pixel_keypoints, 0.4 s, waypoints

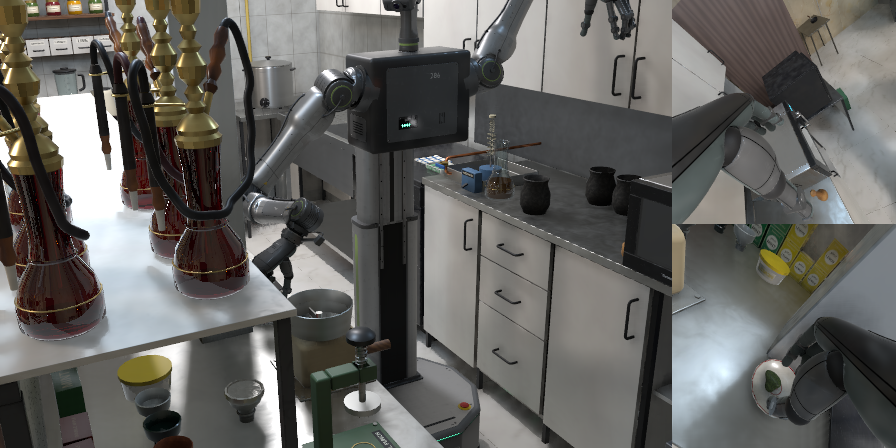R -172 203 1945, -1 95 30, -86 15 -49, 31, tips 17 22 148, 18 90 149, 7 52 88, -12 48 78, -25 46 71. L 761 -549 2058, 3 94 33, -42 -29 86, 114, tips 18 13 147, 25 -124 148, 5 -124 149, -15 -125 145, -33 -123 122. Camera 1775, -3 -94 -33

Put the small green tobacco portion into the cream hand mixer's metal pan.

R432556502440615501426619504t501502500i500498500m500500500r500500500l500500500 L766150500745212500779216500
